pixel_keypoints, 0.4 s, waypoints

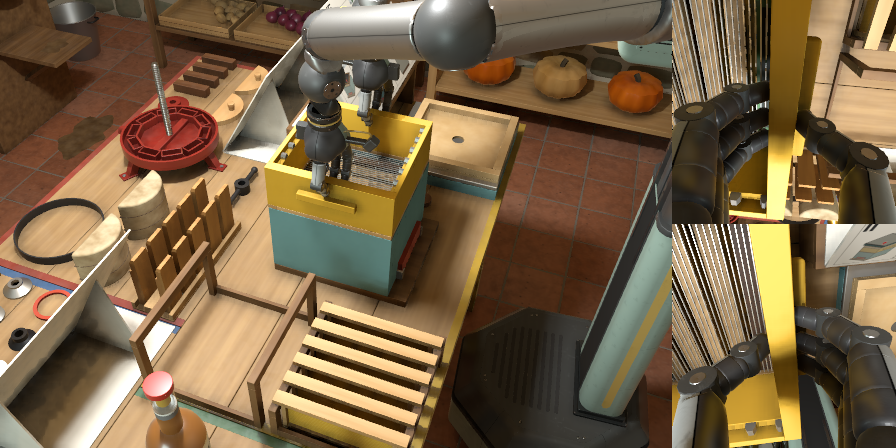R 76 -234 1404, 5 68 73, 37 -69 62, 16, tips 0 -18 144, 23 15 146, 0 15 146, -23 15 146. L -14 -76 1242, 4 68 73, -37 69 -62, 16, tips 0 16 144, 23 -17 147, 0 -17 146, -23 -17 147. Base. Camera 1084, -1 -72 -69

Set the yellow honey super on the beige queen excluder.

R534264501532344500538327502t500498500i500503500m500503500r500503500 L490364501488450500496428503t500502500i500497500m500497500r500497500 B500500500
